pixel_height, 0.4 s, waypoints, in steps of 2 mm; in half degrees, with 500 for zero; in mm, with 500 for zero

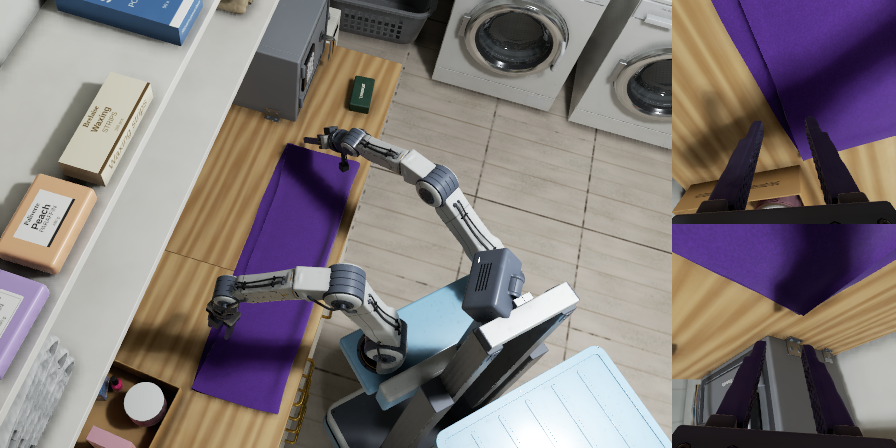R 84 1880 1318, -46 72 53, -87 -24 -43, 38. L -160 1859 673, -14 99 -3, 81 9 -58, 44. Camera 2822, 7 88 47, 100 -8 0

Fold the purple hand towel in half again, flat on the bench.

R333141469494450483503 L246266488492555522500
